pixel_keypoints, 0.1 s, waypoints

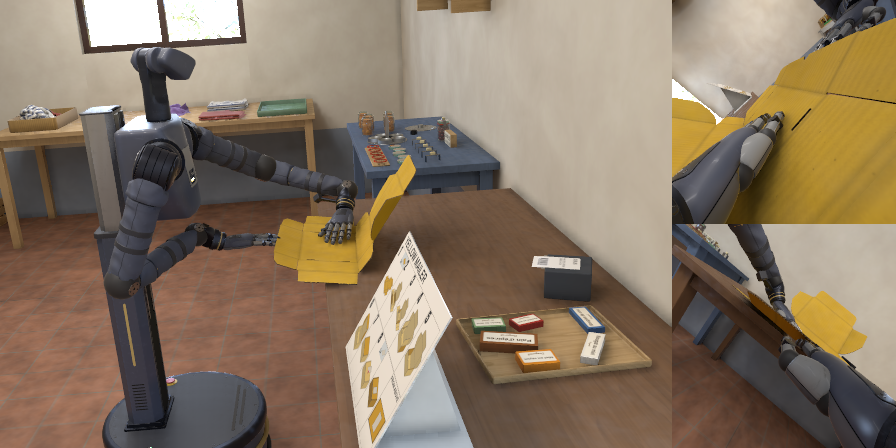R -243 118 2199, 53 77 36, 82 -57 2, 40, tips 59 94 70, 27 144 97, 4 154 100, -17 146 96, -40 123 85. L 3 79 2274, 0 100 0, 22 0 98, 32, tips 55 -104 74, 26 -146 93, 4 -156 99, -18 -145 97, -40 -123 85. Base. Camera 1517, -6 -95 -31

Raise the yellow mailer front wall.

R404504498417557498435538498t500500500m499501499r500501499l500500500 L500484499501537498498539505t500500500i501507508m501510511r500501502l499500499 B500500500
